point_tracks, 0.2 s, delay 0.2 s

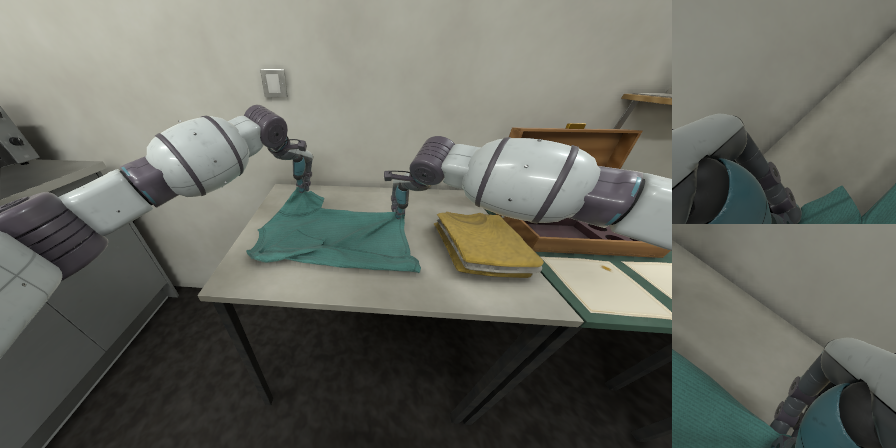R 207 -37 740, 1 80 60, 3 -60 80, 0, tips 22 52 151, 31 69 154, 7 65 153. L -111 -130 775, 2 79 61, -35 58 -74, 0, tips 18 -49 154, 30 -61 154, 6 -63 154. Base. Head 3 35. Camera 444, 0 -82 -58
0: (404.1, 178.5, 0.668)
1: (398.2, 213.6, 0.732)
2: (397.1, 210.2, 0.748)
3: (0.022, 0.052, 0.151)
4: (0.031, 0.069, 0.154)
5: (0.007, 0.065, 0.153)
10: (298.8, 151.1, 0.702)
11: (301.6, 186.7, 0.767)
12: (304.2, 184.1, 0.782)
13: (0.018, -0.049, 0.154)
14: (0.030, -0.061, 0.154)
15: (0.006, -0.063, 0.154)
base: (0.000, 0.000, 0.000)
head: (0.052, 0.613)

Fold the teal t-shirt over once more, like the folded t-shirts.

0: (404.7, 177.8, 0.665)
1: (398.7, 213.0, 0.730)
2: (397.5, 209.6, 0.746)
3: (0.025, 0.077, 0.140)
4: (0.029, 0.050, 0.146)
5: (0.007, 0.059, 0.149)
10: (298.6, 150.3, 0.697)
11: (301.3, 186.1, 0.764)
12: (304.0, 183.5, 0.778)
13: (0.026, -0.082, 0.139)
14: (0.029, -0.040, 0.144)
15: (0.007, -0.053, 0.149)
